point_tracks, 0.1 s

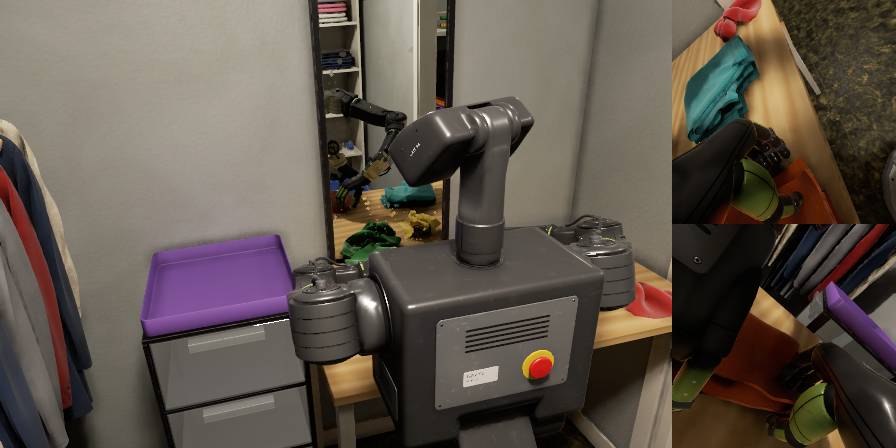R 245 231 1326, -14 93 34, -94 -2 -33, 40, tips 15 20 124, 21 74 126, 4 75 125, -12 75 122, -28 77 109. L 319 282 1209, -11 94 31, -89 5 -46, 42, tips 15 -19 124, 21 -75 125, 4 -75 125, -13 -76 122, -27 -78 109. Base. Camera 1580, -6 -92 -40
0: (439.2, 270.7, 1.285)
1: (439.6, 311.9, 1.336)
2: (419.1, 312.7, 1.316)
3: (0.015, 0.020, 0.124)
4: (0.021, 0.074, 0.126)
5: (0.004, 0.075, 0.125)
6: (-0.012, 0.075, 0.122)
7: (-0.028, 0.077, 0.109)
10: (480.2, 296.8, 1.171)
11: (459.7, 344.4, 1.195)
12: (479.8, 340.4, 1.223)
13: (0.015, -0.019, 0.124)
14: (0.021, -0.075, 0.125)
15: (0.004, -0.075, 0.125)
16: (-0.013, -0.076, 0.122)
17: (-0.027, -0.078, 0.109)
base: (0.000, 0.000, 0.000)

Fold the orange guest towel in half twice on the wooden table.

0: (438.8, 272.4, 1.288)
1: (439.3, 313.5, 1.339)
2: (418.8, 314.4, 1.319)
3: (0.015, 0.019, 0.124)
10: (480.1, 298.5, 1.174)
11: (459.6, 345.9, 1.197)
12: (479.7, 341.9, 1.226)
13: (0.015, -0.018, 0.124)
